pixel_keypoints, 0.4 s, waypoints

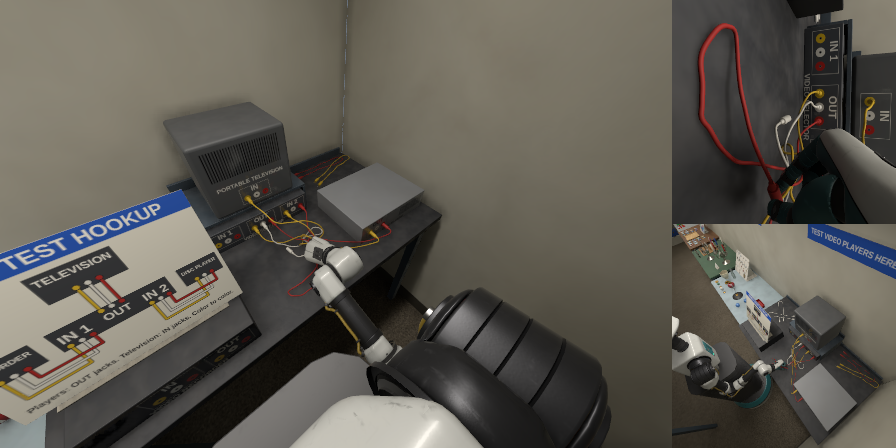R -47 99 769, 17 3 98, -96 -20 17, 1, tips 15 36 125, 16 58 126, 6 45 64, -10 41 57, -22 41 52. Base. Head -38 45. Camera 668, 1 -69 -73

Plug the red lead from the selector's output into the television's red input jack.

R478543442483537456480537451t501512497i502489496m500499500r500501499l500500500 B500500500
